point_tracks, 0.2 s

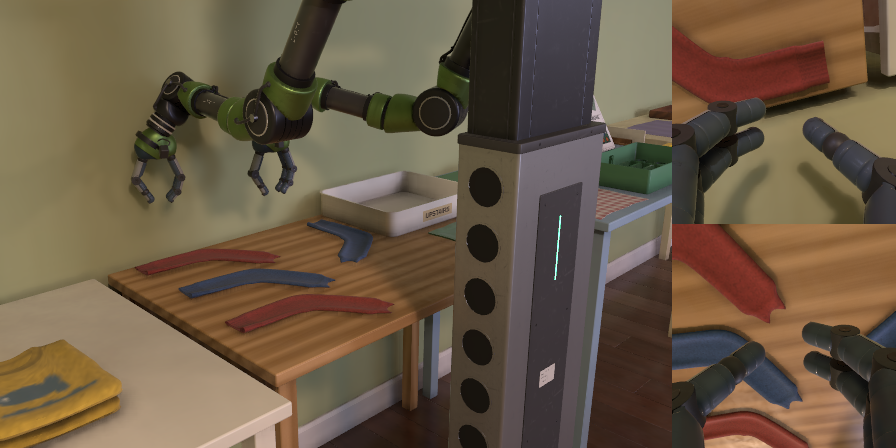R -147 -85 1624, 2 95 31, 81 -20 56, 26, tips 0 -22 145, 12 21 146, -12 21 146. L -397 -65 1573, 1 95 31, -93 13 -36, 26, tips 0 22 145, 12 -21 146, -12 -21 146. Base. Camera 589, -1 -95 -31
0: (269.5, 135.5, 1.587)
1: (263.5, 188.1, 1.611)
2: (280.4, 184.8, 1.637)
3: (0.000, -0.022, 0.145)
4: (0.012, 0.021, 0.146)
5: (-0.012, 0.021, 0.146)
10: (154.3, 141.9, 1.536)
11: (148.9, 195.5, 1.565)
12: (169.6, 193.2, 1.582)
13: (0.000, 0.022, 0.145)
14: (0.012, -0.021, 0.146)
15: (-0.012, -0.021, 0.146)
base: (0.000, 0.000, 0.000)

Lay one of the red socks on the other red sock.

0: (270.2, 135.3, 1.587)
1: (264.0, 187.9, 1.611)
2: (281.0, 184.6, 1.637)
10: (155.0, 141.6, 1.536)
11: (149.5, 195.3, 1.565)
12: (170.3, 193.0, 1.581)
13: (0.000, 0.022, 0.146)
14: (0.012, -0.022, 0.147)
15: (-0.012, -0.022, 0.147)
base: (0.013, 0.013, 0.010)
